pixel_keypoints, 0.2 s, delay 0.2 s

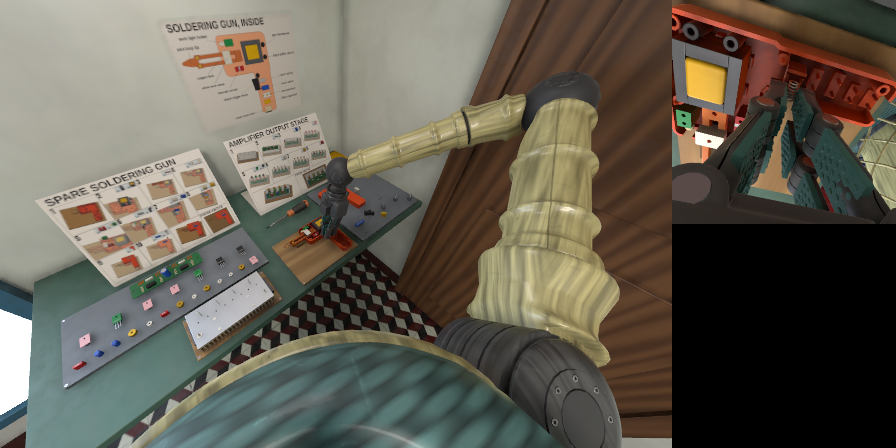R -24 25 800, -16 77 62, 66 55 -51, 8. Base. Head -27 47. Camera 1455, 0 -68 -73

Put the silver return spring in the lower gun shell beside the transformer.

R498469507492508503495511510 B500500500 E501500
